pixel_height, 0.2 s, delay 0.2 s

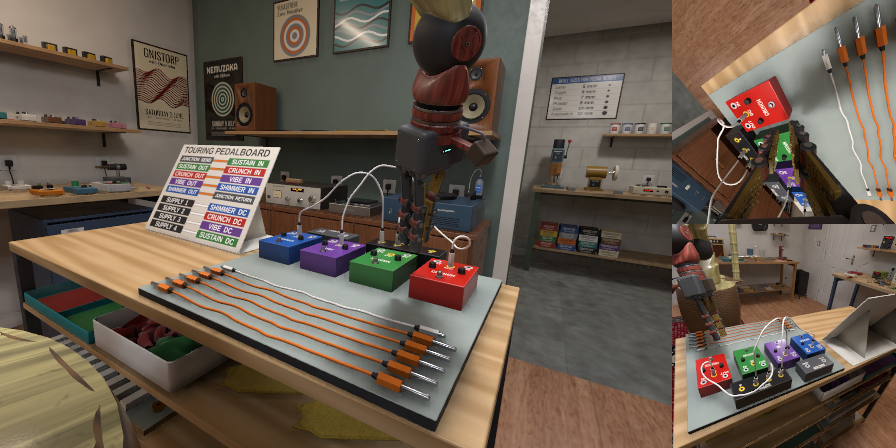R 137 120 536, 4 93 38, -82 24 -52, 17. Camera 253, 1 20 98, 100 -4 0

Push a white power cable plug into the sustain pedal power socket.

R410269090464465495500
